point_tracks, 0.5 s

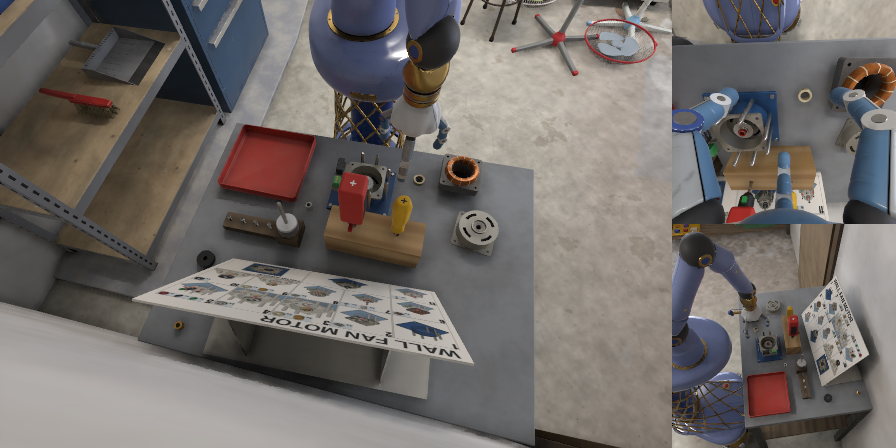R 149 -152 718, 5 43 90, 70 63 -34, 112, tips 0 -64 147, 56 32 147, -55 32 147. Base. Camera 688, -5 -43 -90
0: (416.5, 107.6, 0.610)
1: (383.1, 132.9, 0.741)
2: (432.3, 168.2, 0.696)
3: (0.000, -0.064, 0.147)
4: (0.056, 0.032, 0.147)
5: (-0.055, 0.032, 0.147)
base: (0.000, 0.000, 0.000)

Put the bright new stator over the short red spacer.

0: (437.1, 108.6, 0.615)
1: (409.0, 128.6, 0.751)
2: (441.4, 174.8, 0.695)
